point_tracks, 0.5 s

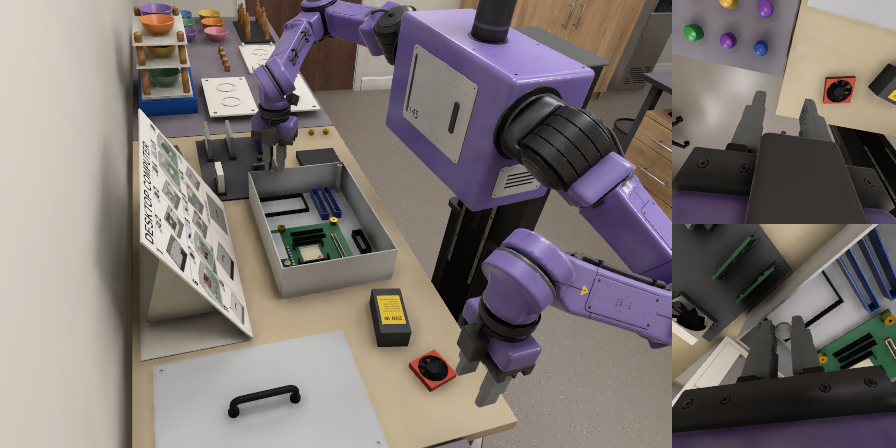R -144 -139 1163, -8 77 63, 98 19 -11, 19. L 192 214 672, -8 78 62, -33 -61 72, 40. Base. Camera 740, 8 -78 -62
0: (273.7, 117.5, 1.088)
1: (265.8, 162.4, 1.166)
2: (281.8, 165.3, 1.161)
10: (502.0, 322.7, 0.598)
11: (464.8, 362.4, 0.694)
12: (488.3, 399.5, 0.651)
base: (0.000, 0.000, 0.000)

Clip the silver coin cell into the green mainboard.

0: (302.0, 149.0, 0.994)
1: (291.7, 198.4, 1.064)
2: (308.6, 196.2, 1.075)
10: (502.0, 323.2, 0.597)
11: (464.7, 362.6, 0.694)
12: (488.2, 399.8, 0.651)
